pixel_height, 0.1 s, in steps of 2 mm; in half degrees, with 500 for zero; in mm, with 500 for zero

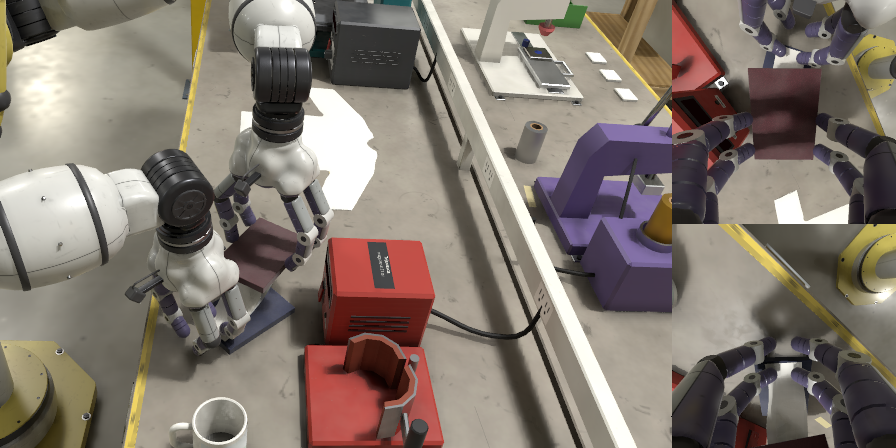R -129 927 785, 9 99 9, -71 0 71, 23, tips 30 -24 235, 29 24 235, -29 24 235, -29 -25 235. L -27 830 930, 0 100 -1, -88 1 47, 103, tips 30 65 235, 29 -64 234, -29 -64 235, -29 65 235. Camera 1842, 8 64 76, 99 -12 0

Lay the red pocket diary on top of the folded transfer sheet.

R203328455499500501499t500500500i500500500m500504502r500496501 L269239502501498501485t500481497i500528495m500528495r500472496
